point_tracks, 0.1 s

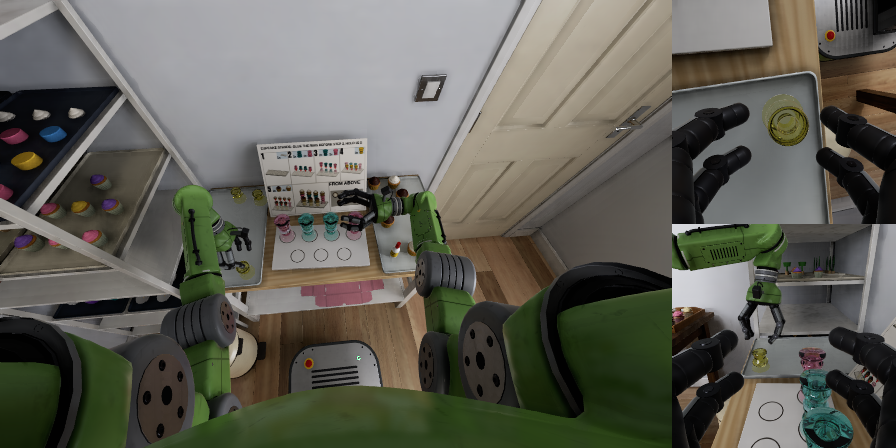R 23 -42 704, -100 8 -5, -9 -83 55, 66, tips 19 -41 146, 18 41 147, -18 41 146, -18 -41 147. L -321 108 748, 15 64 75, -7 76 -64, 51, tips 18 34 146, 18 -34 147, -18 -34 147, -18 34 147. Base. Camera 806, 0 -55 -84
0: (380.0, 206.7, 0.710)
1: (344.0, 220.8, 0.681)
2: (341.0, 199.0, 0.728)
3: (0.019, -0.041, 0.146)
4: (0.018, 0.041, 0.147)
5: (-0.018, 0.041, 0.146)
6: (-0.018, -0.041, 0.147)
10: (219.8, 233.5, 0.658)
11: (235.2, 264.8, 0.726)
12: (242.6, 246.5, 0.771)
13: (0.018, 0.034, 0.146)
14: (0.018, -0.034, 0.147)
15: (-0.018, -0.034, 0.147)
16: (-0.018, 0.034, 0.147)
base: (0.000, 0.000, 0.000)

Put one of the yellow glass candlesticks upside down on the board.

0: (380.1, 206.7, 0.710)
1: (344.0, 220.9, 0.681)
2: (341.0, 199.0, 0.728)
10: (220.0, 236.4, 0.662)
11: (234.3, 267.2, 0.730)
12: (239.5, 249.0, 0.776)
